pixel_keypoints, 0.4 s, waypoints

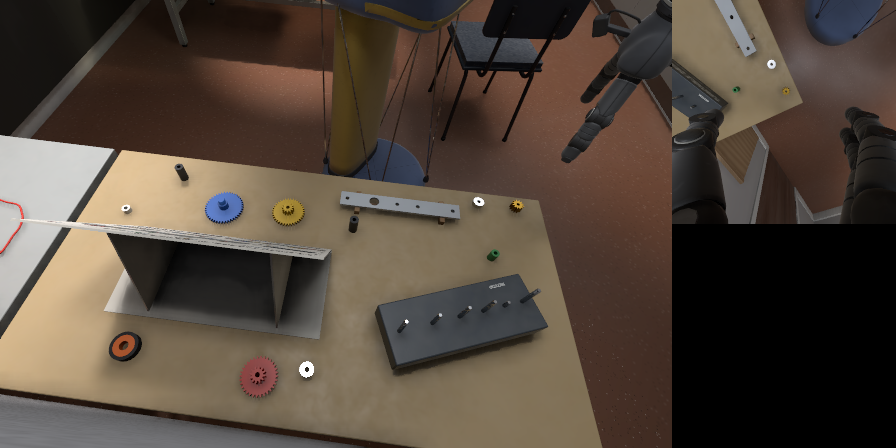R 443 -181 585, -4 53 85, 59 -67 45, 152, tips 0 -90 177, 15 89 178, -15 89 178. Base. Camera 1472, 4 -53 -85

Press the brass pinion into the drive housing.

R795267532732393539749327516t500516499i500479499m500479499 B500500500
